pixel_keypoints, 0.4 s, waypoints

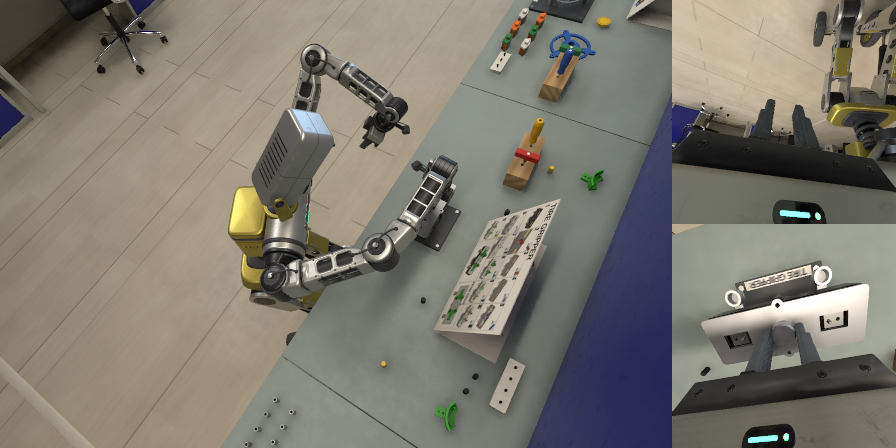R 303 -63 1348, 4 42 91, 54 -78 33, 31. L 100 -286 1474, -38 29 88, -30 86 -41, 26. Base. Camera 1316, -13 -46 -88

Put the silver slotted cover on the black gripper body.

R600442502591477503596463501 L544350500 B500500500
